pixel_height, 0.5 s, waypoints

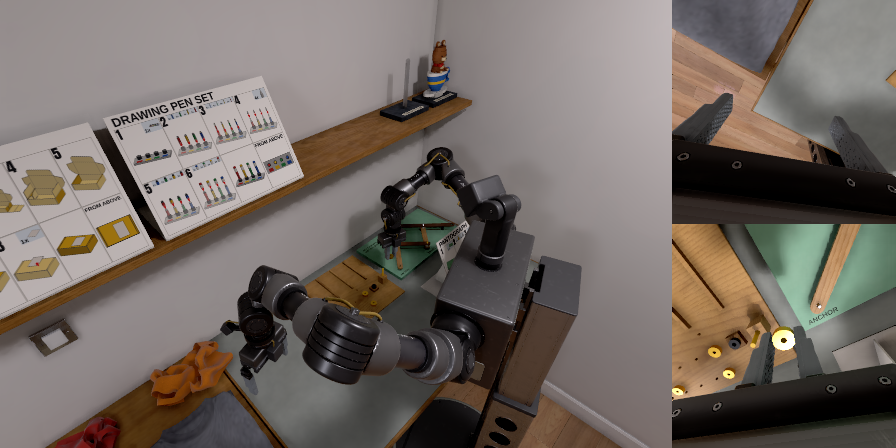R 189 1078 1223, 0 100 -1, 89 0 45, 23. L -197 840 545, 0 100 0, 49 0 87, 110. Base. Camera 1201, -2 59 80, 100 4 0

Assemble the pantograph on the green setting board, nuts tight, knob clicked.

R397231117500435500477 L268368360500500500500 B500500500
